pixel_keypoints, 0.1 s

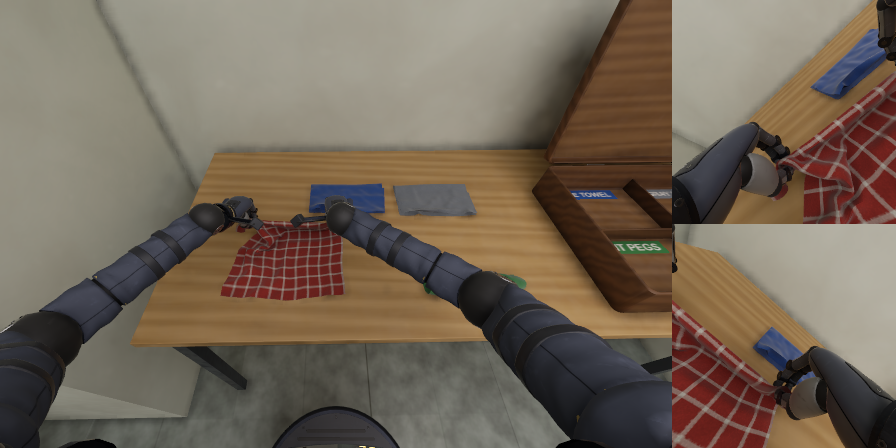R -10 -6 817, -1 49 87, -8 -87 48, 0, tips 16 42 123, 24 54 125, 6 54 124, -10 43 56, -22 42 51. L -253 -3 815, 0 49 87, -13 87 -48, 0, tips 16 -42 122, 23 -55 124, 6 -53 123, -10 -43 56, -22 -41 51. Base. Head 0 50. Camera 681, 0 -64 -77

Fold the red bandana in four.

R494460525495500517495491518t501508497i499495498m500497499r500500500l501499501 L402461527412501518414494519t501494498i499505498m500501499r500501500l500500500 B500500500 E500501
